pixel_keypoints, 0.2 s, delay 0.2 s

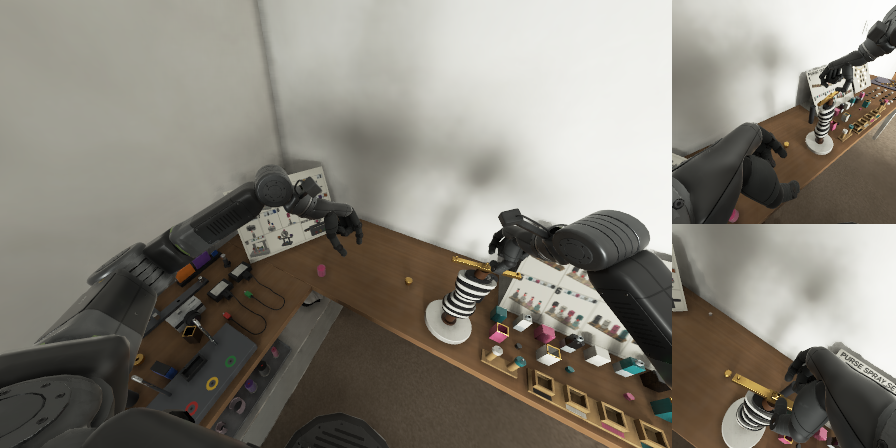R 368 87 535, -18 68 71, 39 -61 69, 14, tips 17 26 106, 17 67 107, 6 43 74, -10 41 65, -21 39 59. L 35 49 531, 38 89 26, -72 46 -52, 23, tips 15 -21 125, 15 -73 126, 6 -43 74, -10 -40 66, -21 -39 60. Base. Head 15 42. Camera 1496, 0 -75 -66

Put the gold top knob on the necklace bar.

R663462589634522575636509576t500500500i500500500m500500500r500499501l500500500 L494460502506537498521522505t500500500i500501500m500500500r500500500l500500500 E501500
